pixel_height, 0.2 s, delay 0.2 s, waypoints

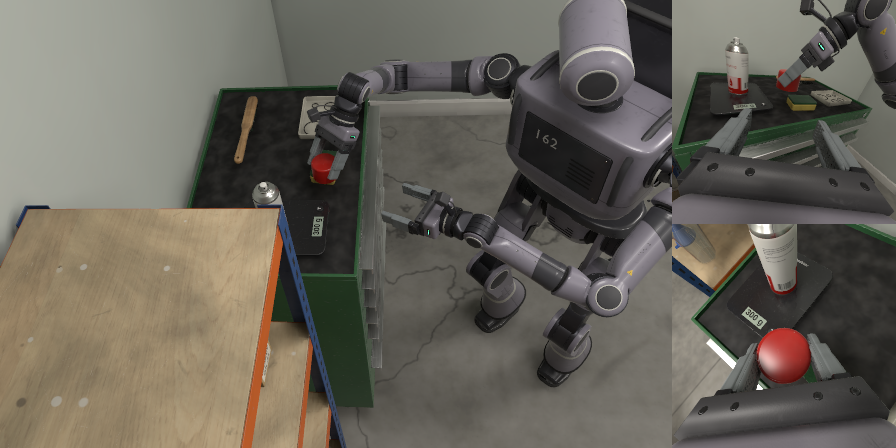R -137 1101 1019, -43 81 -41, -69 1 73, 64. L 38 1111 899, -83 13 54, 55 1 84, 86. Camera 1211, -8 79 61, 100 10 0

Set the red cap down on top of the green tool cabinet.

R292153100500526500490 L412206106501500500500
